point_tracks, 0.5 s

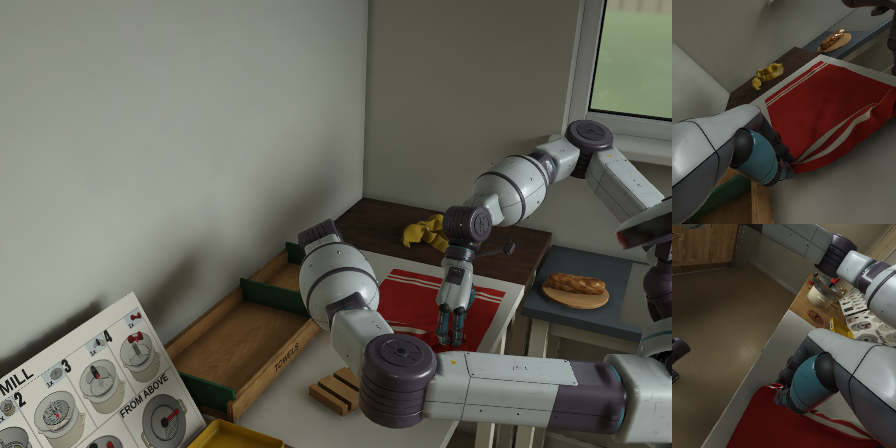R 257 248 1647, -1 91 42, -42 38 -82, 0, tips 20 40 154, 29 60 154, 5 62 155. L 36 201 1744, -1 91 42, -43 37 -82, 0, tips 21 -44 155, 30 -63 155, 6 -65 155. Base. Camera 1803, 1 -91 -41
0: (456.9, 288.8, 1.597)
1: (454.2, 334.4, 1.655)
2: (451.5, 339.1, 1.639)
3: (0.020, 0.040, 0.154)
4: (0.029, 0.060, 0.154)
5: (0.005, 0.062, 0.155)
10: (351.7, 263.8, 1.694)
11: (348.9, 311.8, 1.736)
12: (352.5, 307.7, 1.753)
13: (0.021, -0.044, 0.155)
14: (0.030, -0.063, 0.155)
15: (0.006, -0.065, 0.155)
base: (0.000, 0.000, 0.000)

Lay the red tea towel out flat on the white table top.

0: (458.9, 288.7, 1.613)
1: (456.7, 333.2, 1.673)
2: (454.0, 337.9, 1.657)
3: (0.023, 0.058, 0.149)
4: (0.029, 0.052, 0.151)
5: (0.006, 0.057, 0.153)
10: (354.2, 265.2, 1.707)
11: (352.0, 312.0, 1.753)
12: (355.5, 307.7, 1.769)
13: (0.022, -0.061, 0.150)
14: (0.029, -0.053, 0.151)
15: (0.006, -0.060, 0.153)
